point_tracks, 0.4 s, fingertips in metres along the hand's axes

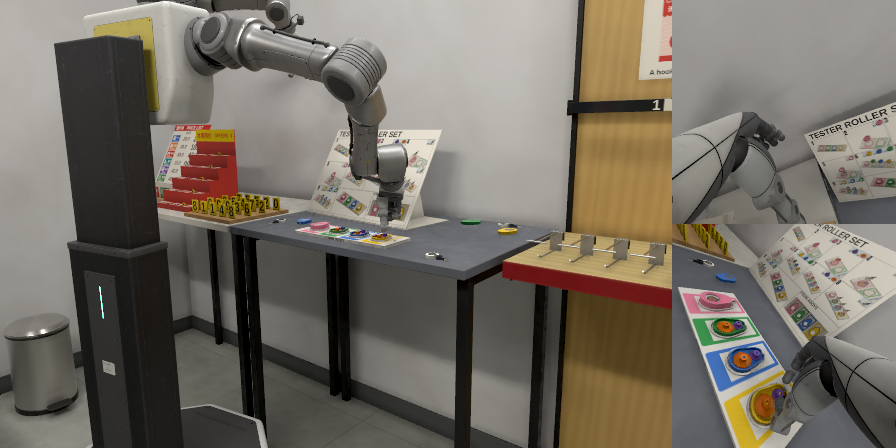R 136 15 1510, -5 98 21, 19 -19 96, 12, tips 16 30 123, 18 69 124, 7 47 80, -11 43 71. L -117 -525 1896, 2 98 19, -51 18 -84, 104, tips 9 10 133, 25 -112 135, 7 -113 135, -11 -113 131. Base. Camera 1196, -3 -98 -19
0: (386.2, 185.9, 1.485)
1: (382.8, 229.5, 1.494)
2: (383.9, 227.2, 1.525)
3 thumb: (0.016, 0.030, 0.123)
4 index: (0.018, 0.069, 0.124)
5 middle: (0.007, 0.047, 0.080)
6 ring: (-0.011, 0.043, 0.071)
10: (300.5, 38.0, 1.873)
11: (291.6, 72.7, 1.844)
12: (311.4, 74.7, 1.948)
13 thumb: (0.009, 0.010, 0.133)
14 index: (0.025, -0.112, 0.135)
15 middle: (0.007, -0.113, 0.135)
16 ring: (-0.011, -0.113, 0.131)
base: (0.000, 0.000, 0.000)

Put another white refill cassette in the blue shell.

0: (389.5, 180.5, 1.481)
1: (386.1, 224.2, 1.492)
2: (387.2, 222.1, 1.520)
3 thumb: (0.016, 0.032, 0.123)
6 ring: (-0.011, 0.044, 0.071)
10: (300.6, 38.1, 1.873)
11: (291.7, 72.8, 1.844)
12: (311.5, 74.7, 1.948)
